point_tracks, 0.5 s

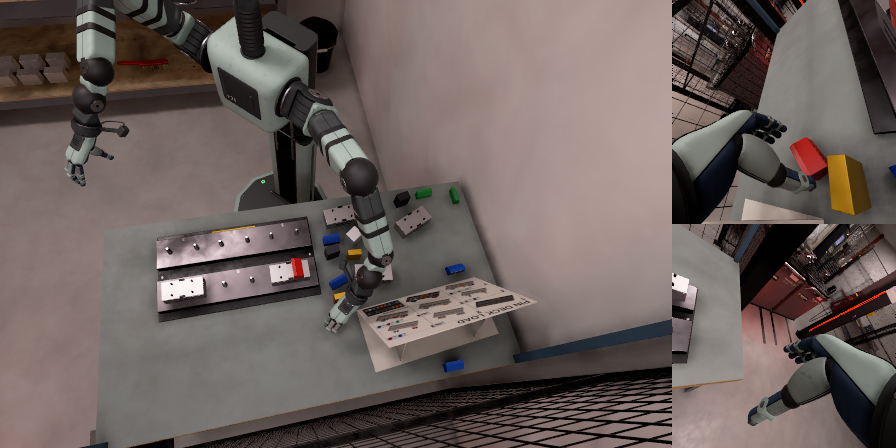R -644 -146 1057, -8 41 91, -56 73 -38, 81, tips 13 -10 103, 18 89 104, 3 90 105, -11 90 102. L 3 273 1182, -9 41 91, 63 -68 37, 70, tips 13 2 105, 17 -81 106, 4 -81 106, -11 -81 103. Base. Camera 2129, 8 -41 -91
0: (71.3, 141.7, 0.948)
1: (109.5, 155.9, 1.076)
2: (79.7, 181.5, 1.038)
3: (0.013, -0.010, 0.103)
4: (0.018, 0.089, 0.104)
5: (0.003, 0.090, 0.105)
6: (-0.011, 0.090, 0.102)
10: (339.9, 304.8, 1.073)
11: (345.2, 302.5, 1.199)
12: (326.2, 325.5, 1.165)
13: (0.013, 0.002, 0.105)
14: (0.017, -0.081, 0.106)
15: (0.004, -0.081, 0.106)
16: (-0.011, -0.081, 0.103)
base: (0.000, 0.000, 0.000)

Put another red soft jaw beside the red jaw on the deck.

0: (71.0, 141.4, 0.948)
1: (109.2, 155.6, 1.077)
2: (79.4, 181.2, 1.038)
10: (339.4, 305.9, 1.086)
11: (344.9, 303.9, 1.211)
12: (326.0, 326.6, 1.177)
16: (-0.011, -0.081, 0.102)
